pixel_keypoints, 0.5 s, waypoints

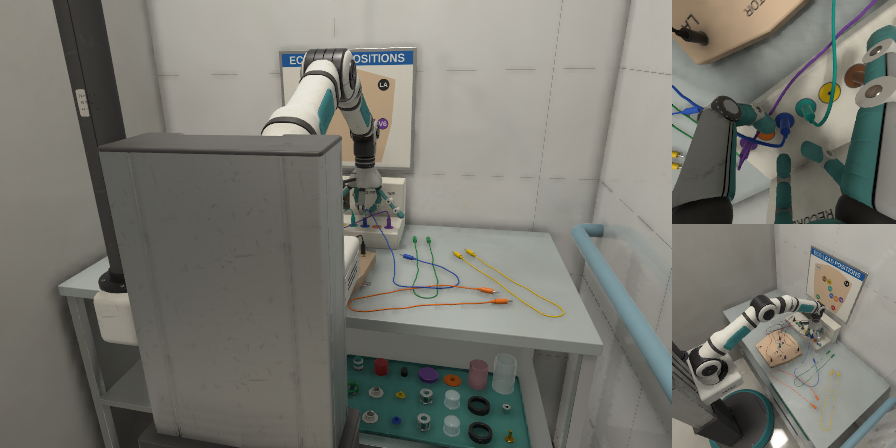R 90 -31 1429, 3 94 35, 24 -35 91, 40, tips 0 -28 133, 113 -37 129, 17 23 133, -17 22 133, -113 -37 129. Base. Camera 570, -3 -94 -35

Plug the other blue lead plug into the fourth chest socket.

R546399445542463450549456444t500500500i500500500m500500500r500500500l501500500 B500500500
